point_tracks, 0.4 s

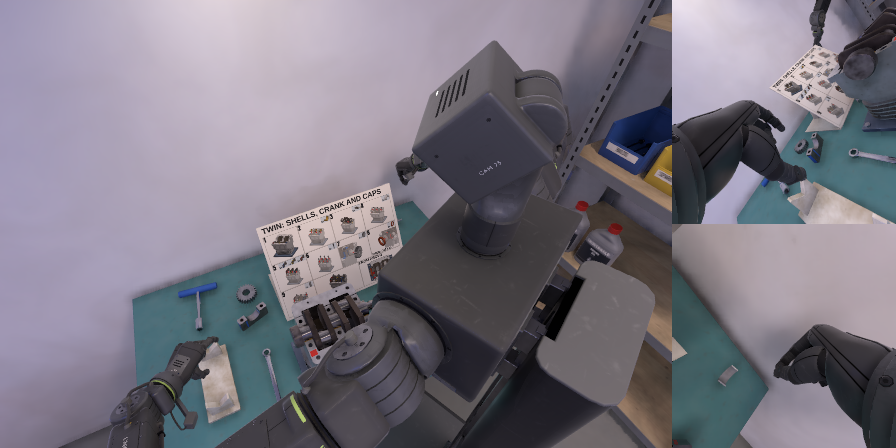R 233 -141 1224, 15 63 76, -58 -56 58, 0, tips 12 37 104, 14 45 106, 5 37 54, -8 35 48, -18 34 44. L -287 301 828, 18 25 95, -22 95 -21, 39, tips 12 -4 104, 13 -74 106, 5 -37 62, -8 -33 55, -18 -33 50. Base. Camera 976, -4 -70 -72
0: (403.6, 153.7, 1.133)
1: (406.0, 182.6, 1.219)
2: (401.9, 179.7, 1.230)
3: (0.012, 0.037, 0.104)
4: (0.014, 0.045, 0.106)
5: (0.005, 0.037, 0.054)
6: (-0.008, 0.035, 0.048)
7: (-0.018, 0.034, 0.044)
10: (178.6, 360.2, 0.713)
11: (205.7, 368.1, 0.821)
12: (213.3, 341.4, 0.834)
13: (0.012, -0.004, 0.104)
14: (0.013, -0.074, 0.106)
15: (0.005, -0.037, 0.062)
16: (-0.008, -0.033, 0.055)
17: (-0.018, -0.033, 0.050)
base: (0.000, 0.000, 0.000)

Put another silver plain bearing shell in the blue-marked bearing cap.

0: (402.4, 163.9, 1.162)
1: (404.8, 191.5, 1.248)
2: (400.8, 188.6, 1.259)
3: (0.014, 0.045, 0.102)
4: (0.016, 0.037, 0.103)
10: (185.4, 368.4, 0.742)
11: (210.7, 374.9, 0.850)
12: (218.0, 349.2, 0.862)
13: (0.013, -0.004, 0.105)
14: (0.013, -0.075, 0.106)
17: (-0.017, -0.033, 0.049)
